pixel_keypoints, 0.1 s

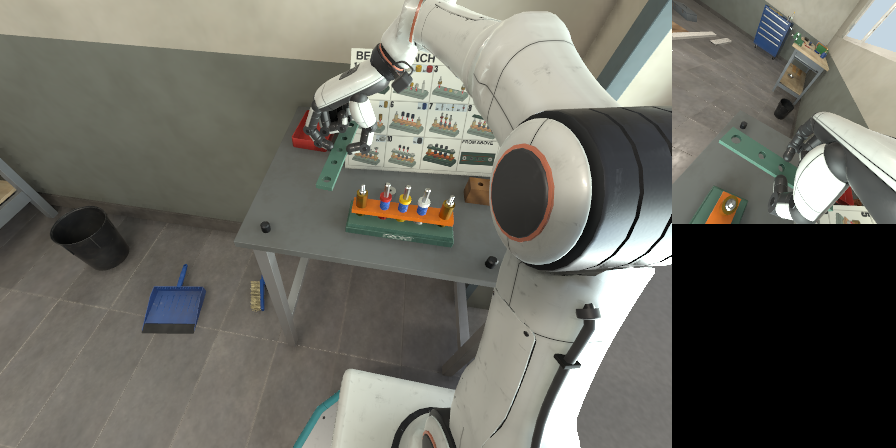R 7 -160 688, 0 67 74, -96 -20 18, 15, tips 24 40 155, 25 89 156, 9 64 89, -15 61 79, -31 60 72. Base. Camera 597, 0 -63 -78

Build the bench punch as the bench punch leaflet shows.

R510314490512394492504391491t501521490i504481490m500500500r500501500l501500500 B500500500
